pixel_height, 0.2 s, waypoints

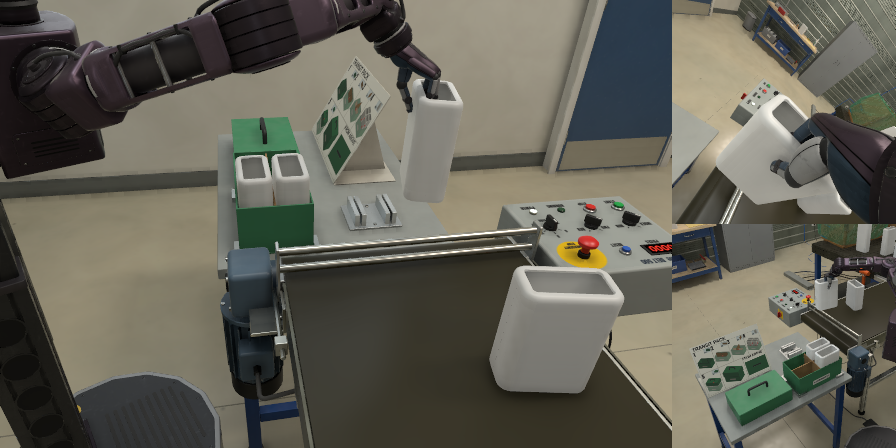R 152 307 868, 0 100 -1, 100 0 6, 0, tips 14 31 103, 18 41 105, 5 41 104, -10 40 102, -22 40 91. Base. Camera 621, 2 54 84, 100 -3 0

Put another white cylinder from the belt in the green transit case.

R373089318500499500500t503528485i497480489m499493496r501496499l500500500 B500500500
